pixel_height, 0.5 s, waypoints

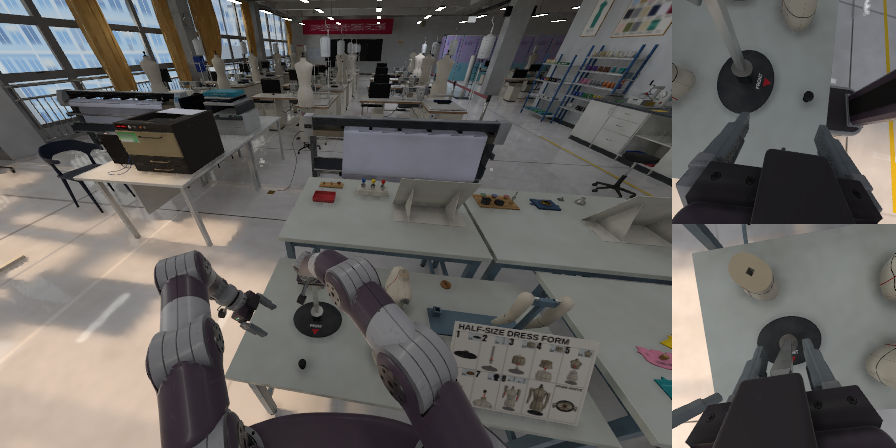R -82 724 545, 4 93 38, 100 0 -9, 52. L -249 782 432, 64 77 -6, -9 0 -100, 94. Base. Camera 968, 0 62 79, 100 0 0

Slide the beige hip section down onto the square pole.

R312286265500500500513 L267319186 B500500500
